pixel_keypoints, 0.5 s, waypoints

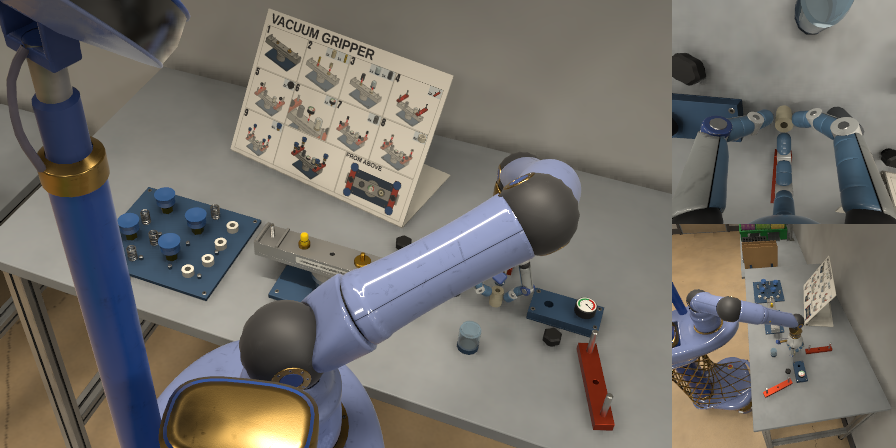R 280 110 1507, -2 73 68, -68 -51 53, 24, tips 0 -22 145, 16 10 144, -16 9 144. Base. Camera 1145, 1 -73 -68

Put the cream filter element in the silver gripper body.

R670527505672613503648588507t500497502i505502503m495504503
